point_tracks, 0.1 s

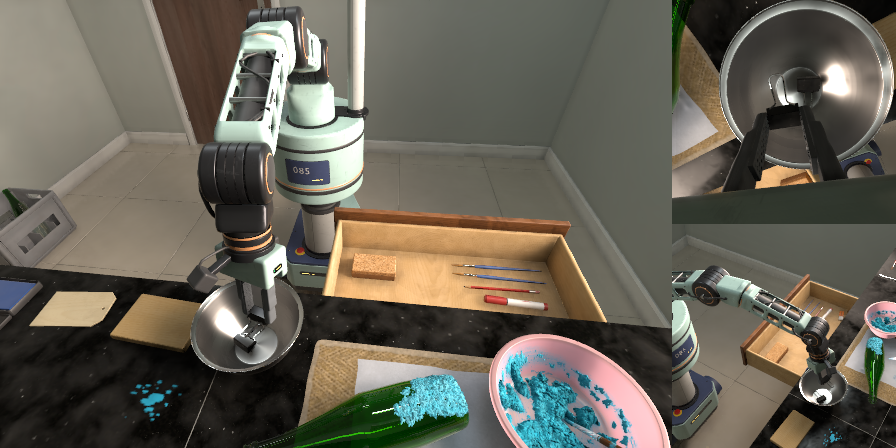R -116 142 529, 0 88 47, -88 -22 41, 31. Camera 683, -3 -76 -65
0: (249.3, 249.9, 0.472)
1: (272.3, 322.1, 0.519)
2: (245.8, 311.1, 0.540)

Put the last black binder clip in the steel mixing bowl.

0: (249.5, 254.8, 0.478)
1: (269.3, 324.7, 0.526)
2: (248.7, 316.1, 0.542)
